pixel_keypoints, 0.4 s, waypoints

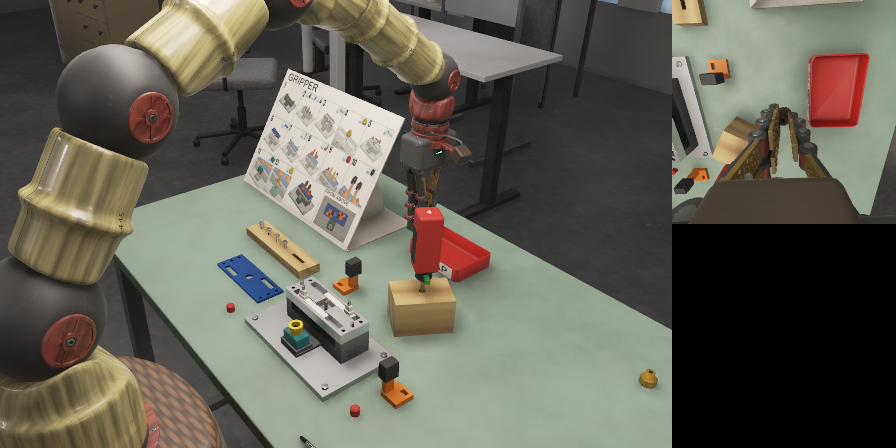R 161 -3 1188, -1 87 49, 80 -29 53, 11. Camera 735, 0 -86 -51

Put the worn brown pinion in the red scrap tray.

R620414568610499568619494564
